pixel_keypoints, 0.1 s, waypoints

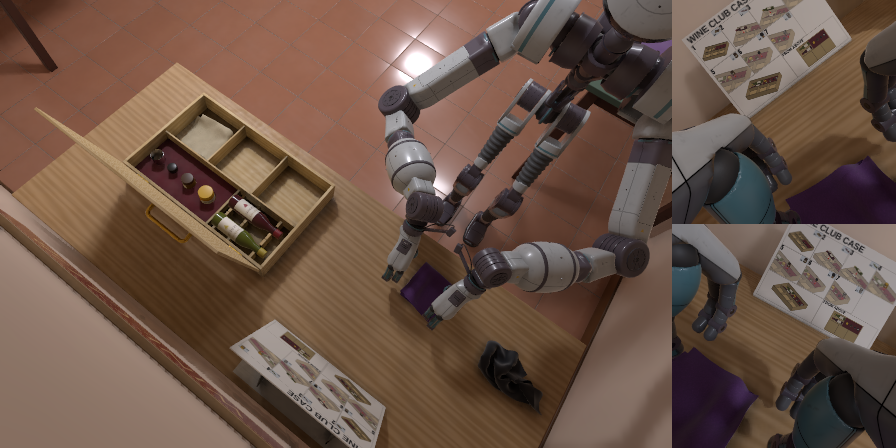R 202 148 1400, 1 46 89, -60 71 -36, 30, tips 21 33 153, 29 83 155, 6 83 155. L 309 265 1348, -7 39 92, 69 -65 33, 32, tips 22 -33 153, 30 -85 154, 6 -86 154. Base. Camera 2197, 8 -40 -91

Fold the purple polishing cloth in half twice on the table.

R565543501565555502554575500t500501500i501501500m500499500 L609615504602621503593635506t500499501i500502500m500503500 B500500500
